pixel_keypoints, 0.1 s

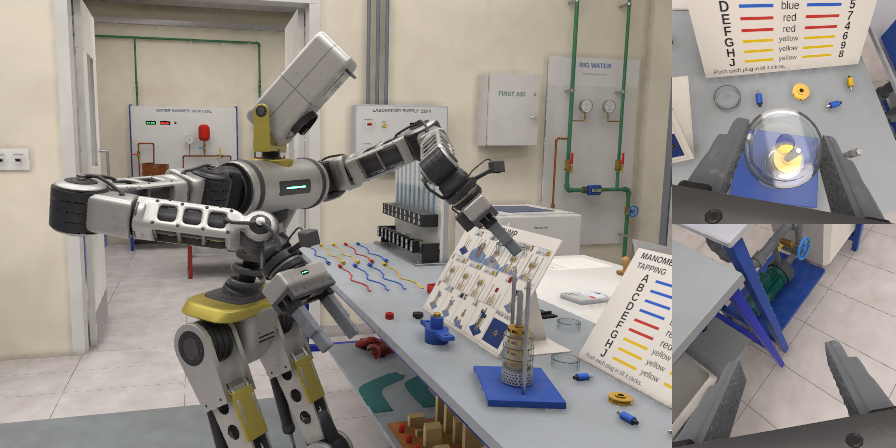R 2 170 906, 61 74 -29, -53 11 -84, 65. L 341 42 1159, 68 74 0, -14 13 -98, 56. Base. Camera 476, 1 -99 -13

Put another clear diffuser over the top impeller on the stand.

R454575500514654500485677500 L622480480669550487663541480 B500500500
